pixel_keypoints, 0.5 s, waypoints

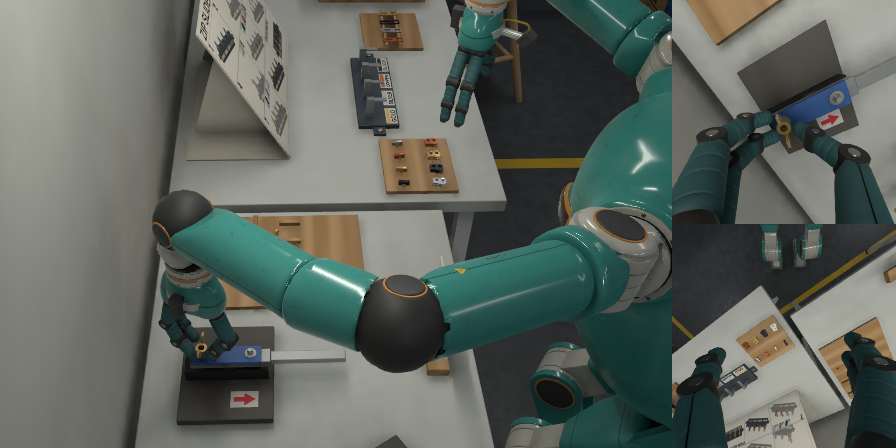R 209 -208 1277, -3 72 69, -47 60 -65, 126, tips 0 -75 146, 12 74 147, -12 74 147. L -184 165 1114, -3 72 69, 88 35 -32, 17, tips 0 19 145, 12 -20 146, -12 -11 146. Camera 971, 3 -72 -69

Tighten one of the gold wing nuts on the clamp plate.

R644198500 L357591500385693496346665504t500513500i500490501m500481500
